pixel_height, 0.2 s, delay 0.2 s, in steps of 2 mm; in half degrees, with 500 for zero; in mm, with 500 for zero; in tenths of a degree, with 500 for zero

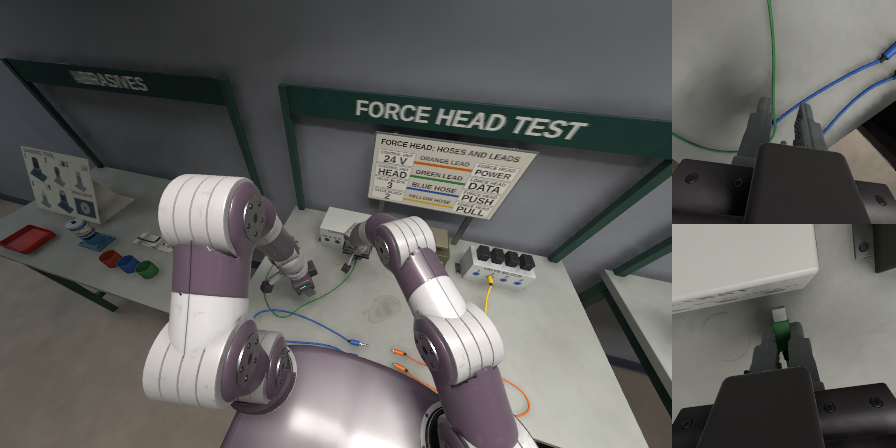R 84 729 509, 10 94 33, 96 0 -29, 14. L -82 643 329, 19 98 8, 37 0 -93, 26. Base. Camera 1638, 0 73 68, 100 0 0

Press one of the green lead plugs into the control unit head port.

R357253453501499499486 L308286497 B500500500
